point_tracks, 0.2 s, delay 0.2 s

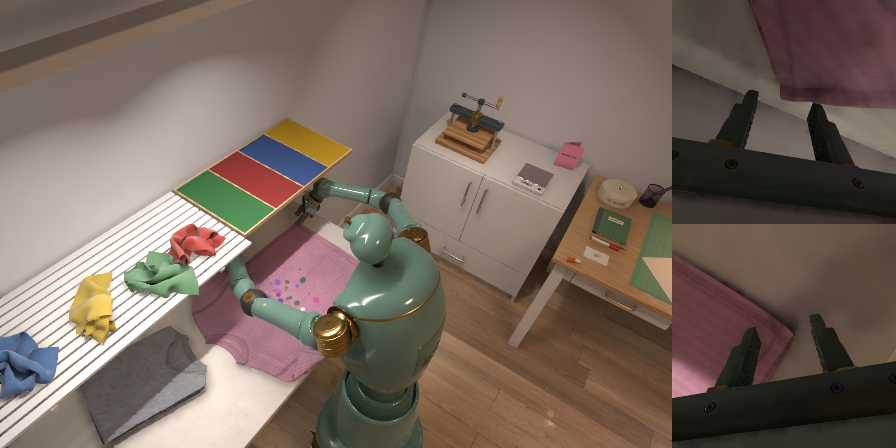R -169 -26 2116, -56 61 55, -8 -71 70, 51. L -533 178 1871, -70 47 55, -10 69 -71, 50. Base. Camera 2302, 8 -71 -70
0: (311.5, 199.9, 2.049)
1: (297.3, 222.7, 2.091)
2: (296.9, 211.7, 2.140)
10: (216.5, 255.0, 1.806)
11: (196.8, 275.0, 1.846)
12: (202.2, 261.4, 1.896)
base: (0.000, 0.000, 0.000)

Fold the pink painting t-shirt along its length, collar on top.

0: (311.3, 203.1, 2.063)
1: (297.0, 225.7, 2.105)
2: (296.8, 214.6, 2.155)
10: (216.8, 258.2, 1.817)
11: (197.1, 277.8, 1.858)
12: (202.4, 264.1, 1.908)
